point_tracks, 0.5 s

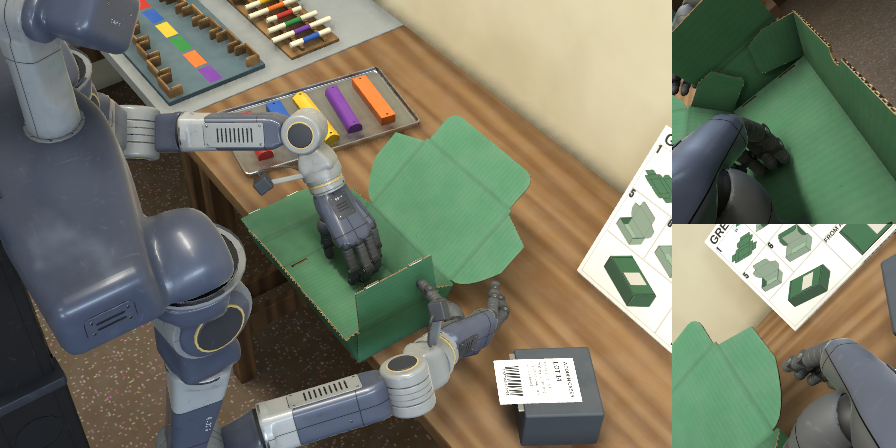R 189 98 1540, -10 -56 83, 98 8 17, 96, tips 15 -11 123, 21 102 126, 4 102 126, -13 103 122, -28 102 104. L 11 68 1693, 3 71 71, -58 -56 59, 57, tips 15 -10 125, 20 -81 125, 4 -84 125, -12 -85 122, -27 -87 109. Base. Camera 1259, -3 -71 -70
0: (476.7, 339.0, 1.441)
1: (422.6, 284.9, 1.529)
2: (496.1, 290.2, 1.550)
3: (0.015, -0.011, 0.123)
4: (0.021, 0.102, 0.126)
5: (0.004, 0.102, 0.126)
6: (-0.013, 0.103, 0.122)
7: (-0.028, 0.102, 0.104)
10: (339.1, 212.6, 1.608)
11: (328.1, 250.5, 1.715)
12: (355.0, 277.8, 1.670)
13: (0.015, -0.010, 0.125)
14: (0.020, -0.081, 0.125)
15: (0.004, -0.084, 0.125)
16: (-0.012, -0.085, 0.122)
17: (-0.027, -0.087, 0.109)
base: (0.000, 0.000, 0.000)

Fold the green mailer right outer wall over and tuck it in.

0: (497.4, 325.8, 1.459)
1: (428.9, 284.0, 1.535)
2: (489.6, 282.0, 1.578)
3: (0.015, 0.000, 0.126)
4: (0.020, 0.099, 0.126)
5: (0.004, 0.100, 0.126)
6: (-0.013, 0.101, 0.122)
7: (-0.028, 0.100, 0.105)
10: (338.6, 216.9, 1.616)
11: (327.6, 254.6, 1.724)
12: (354.6, 282.1, 1.677)
14: (0.021, -0.083, 0.125)
16: (-0.012, -0.084, 0.122)
17: (-0.028, -0.086, 0.109)
